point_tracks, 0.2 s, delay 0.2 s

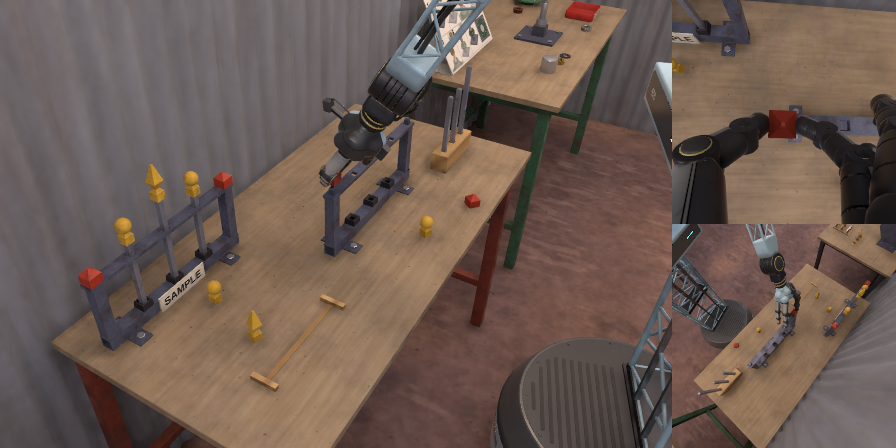R -3 -113 1330, -41 50 76, 53 -54 65, 25, tips 0 -27 175, 30 98 175, 0 21 177, -30 101 174. Base. Camera 964, 0 -79 -61
0: (357.9, 137.6, 1.239)
1: (328.0, 176.1, 1.316)
2: (338.9, 166.0, 1.345)
3: (0.000, -0.027, 0.175)
4: (0.030, 0.098, 0.175)
5: (0.000, 0.021, 0.177)
6: (-0.030, 0.101, 0.174)
base: (0.000, 0.000, 0.000)

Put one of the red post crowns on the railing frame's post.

0: (357.8, 138.5, 1.241)
1: (329.7, 175.0, 1.323)
2: (337.1, 168.2, 1.342)
3: (0.000, -0.017, 0.173)
5: (0.000, 0.006, 0.171)
